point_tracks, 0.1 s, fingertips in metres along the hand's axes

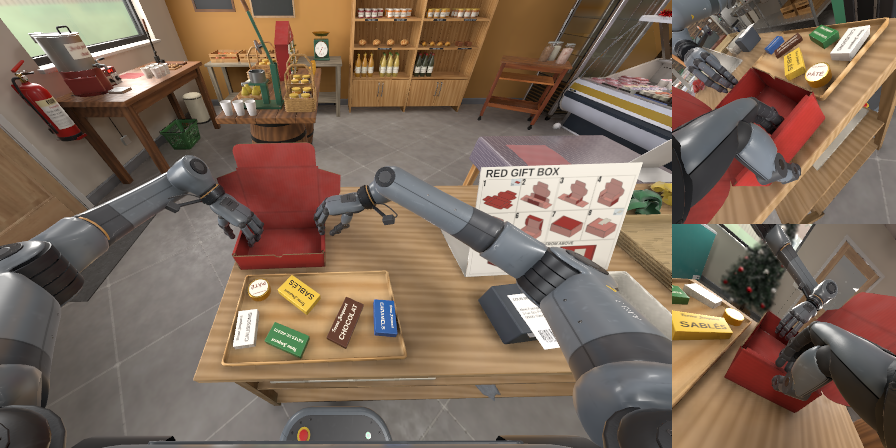R -24 18 648, -36 67 65, -93 -26 -25, 13, tips 17 30 123, 25 60 125, 6 60 124, -14 62 121. L -284 42 678, -5 70 71, -96 -23 16, 52, tips 17 -12 123, 27 -81 125, 6 -81 125, -16 -81 121. Base. Head 0 46. Camera 1383, 0 -70 -72
0: (342.4, 198.2, 0.570)
1: (332.0, 230.6, 0.652)
2: (321.2, 227.7, 0.643)
3 thumb: (0.017, 0.030, 0.123)
4 index: (0.025, 0.060, 0.125)
5 middle: (0.006, 0.060, 0.124)
6 ring: (-0.014, 0.062, 0.121)
10: (230.0, 207.0, 0.593)
11: (230.4, 234.1, 0.684)
12: (251.8, 239.8, 0.672)
13 thumb: (0.017, -0.012, 0.123)
14 index: (0.027, -0.081, 0.125)
15 middle: (0.006, -0.081, 0.125)
16 ring: (-0.016, -0.081, 0.121)
base: (0.000, 0.000, 0.000)
head: (-0.001, 0.801)

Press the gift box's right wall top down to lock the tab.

0: (342.1, 201.6, 0.581)
1: (332.3, 233.6, 0.661)
2: (322.5, 231.1, 0.654)
4 index: (0.025, 0.061, 0.125)
5 middle: (0.006, 0.053, 0.125)
10: (230.4, 206.9, 0.596)
11: (230.7, 234.0, 0.686)
12: (252.1, 239.7, 0.675)
15 middle: (0.006, -0.082, 0.124)
base: (0.000, 0.000, 0.001)
